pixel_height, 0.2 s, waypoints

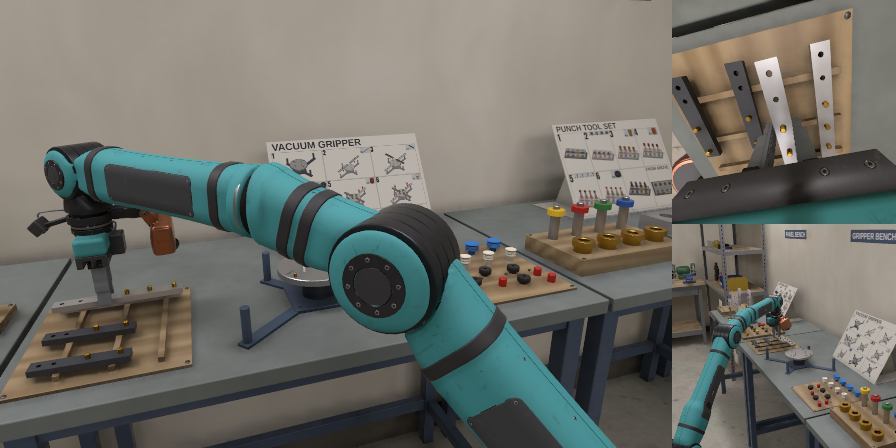R -415 355 728, 0 100 0, -32 0 95, 23. Camera 412, -1 30 95, 100 2 0

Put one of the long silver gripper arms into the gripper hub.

R130280075500491500477
